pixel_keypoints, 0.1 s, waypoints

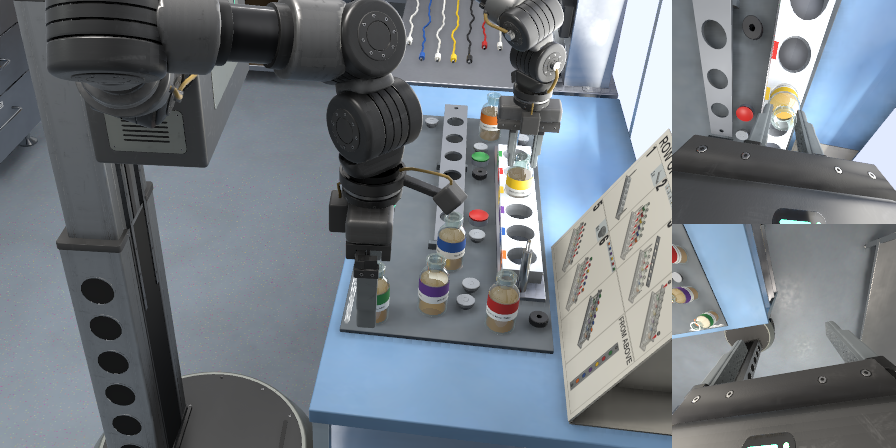R 38 66 939, 0 82 58, -9 58 -81, 110. L 353 -122 1560, 0 82 58, 99 8 -12, 31. Base. Camera 915, 0 -82 -58

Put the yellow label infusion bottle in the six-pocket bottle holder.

R536453500 L692317500702405499666401500 B500500500
